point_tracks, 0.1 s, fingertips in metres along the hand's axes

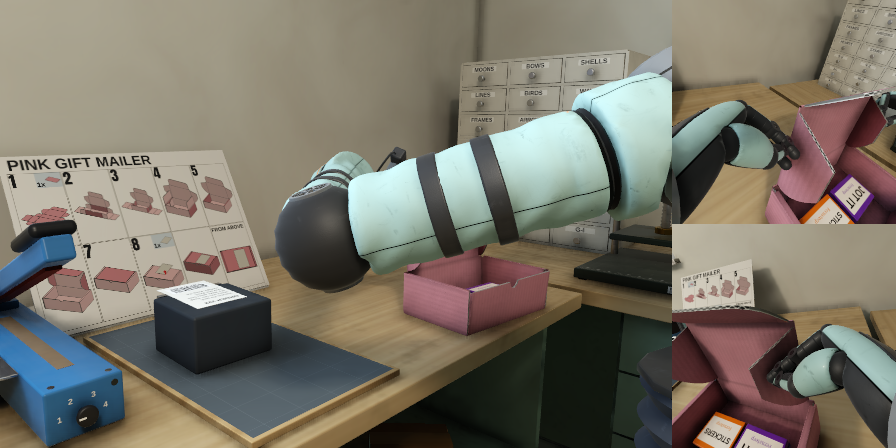R 289 -15 1032, -64 61 -46, -66 -13 74, 0, tips 11 41 103, 18 39 104, 6 42 105. L 120 3 928, 79 47 40, 37 16 -92, 0, tips 11 -50 99, 17 -37 102, 4 -35 101. Base. Camera 1118, 1 -98 -17
0: (523.5, 177.4, 1.088)
1: (496.7, 215.7, 1.025)
2: (487.3, 214.4, 1.040)
3 thumb: (0.011, 0.041, 0.103)
4 index: (0.018, 0.039, 0.104)
5 middle: (0.006, 0.042, 0.105)
10: (351.1, 188.7, 0.880)
11: (410.4, 225.6, 0.919)
12: (404.5, 223.6, 0.937)
13 thumb: (0.011, -0.050, 0.099)
14 index: (0.017, -0.037, 0.102)
15 middle: (0.004, -0.035, 0.101)
base: (0.000, 0.000, 0.000)

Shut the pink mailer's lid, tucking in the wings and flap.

0: (523.4, 177.5, 1.088)
1: (496.6, 215.8, 1.025)
2: (487.1, 214.4, 1.040)
3 thumb: (0.017, 0.066, 0.087)
4 index: (0.016, 0.022, 0.094)
5 middle: (0.005, 0.033, 0.100)
10: (351.5, 189.0, 0.881)
11: (410.8, 226.0, 0.919)
12: (404.8, 224.0, 0.938)
13 thumb: (0.016, -0.066, 0.089)
14 index: (0.016, -0.026, 0.095)
15 middle: (0.005, -0.032, 0.100)
